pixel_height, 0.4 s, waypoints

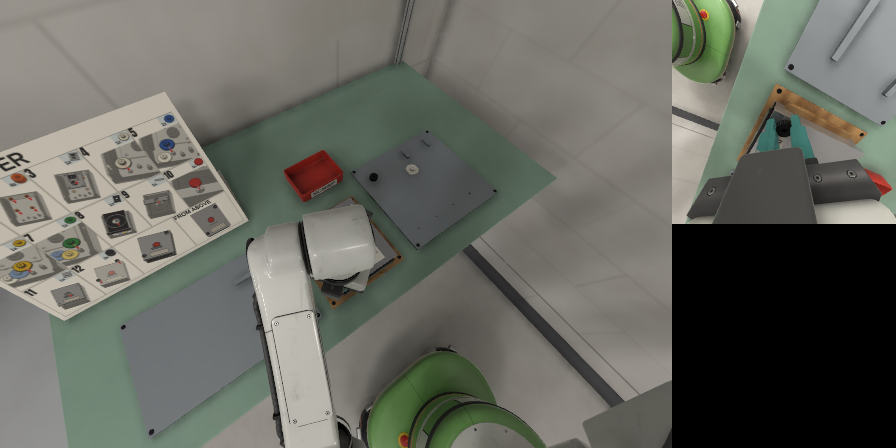R 5 482 108, 0 100 2, -96 0 28, 21. Base. Head -34 64. Camera 540, 0 90 44, 100 0 0

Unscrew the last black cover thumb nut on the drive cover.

R337280057500500500512 B500500500
